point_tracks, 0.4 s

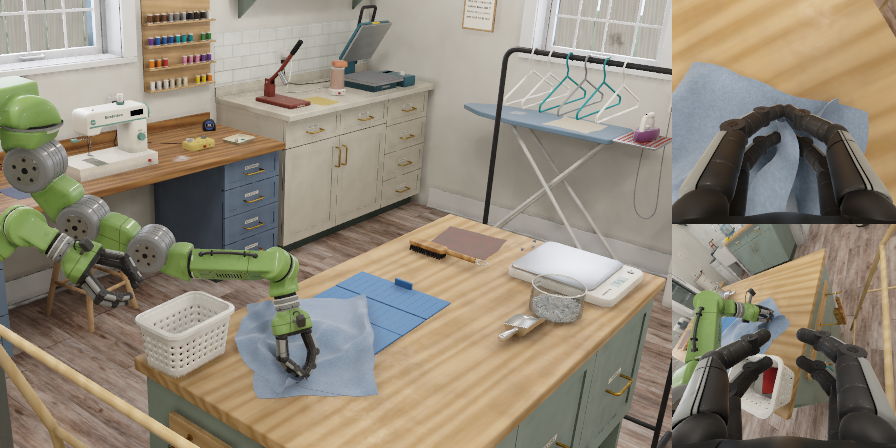R -437 138 1653, 82 54 20, -33 73 -59, 28, tips 19 -22 146, 18 22 147, -18 22 147, -18 -22 147. L -80 345 1829, 22 98 -2, -92 20 -35, 0, tips 19 5 146, 18 -6 146, -18 -10 147, -18 8 146. Camera 1924, 5 -93 -36
0: (78.5, 258.4, 1.628)
1: (134.2, 279.4, 1.667)
2: (123.1, 297.1, 1.638)
3: (0.019, -0.022, 0.146)
4: (0.018, 0.022, 0.147)
5: (-0.018, 0.022, 0.147)
6: (-0.018, -0.022, 0.147)
10: (289.7, 320.1, 1.831)
11: (296.8, 371.3, 1.825)
12: (304.7, 369.1, 1.832)
13: (0.019, 0.005, 0.146)
14: (0.018, -0.006, 0.146)
15: (-0.018, -0.010, 0.147)
16: (-0.018, 0.008, 0.146)

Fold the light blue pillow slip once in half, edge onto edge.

0: (78.5, 258.4, 1.628)
1: (134.2, 279.4, 1.667)
2: (123.0, 297.2, 1.638)
10: (289.9, 320.3, 1.831)
11: (291.1, 373.1, 1.821)
12: (310.6, 367.6, 1.838)
13: (0.019, 0.022, 0.147)
14: (0.018, -0.023, 0.146)
15: (-0.018, -0.024, 0.146)
16: (-0.018, 0.025, 0.146)
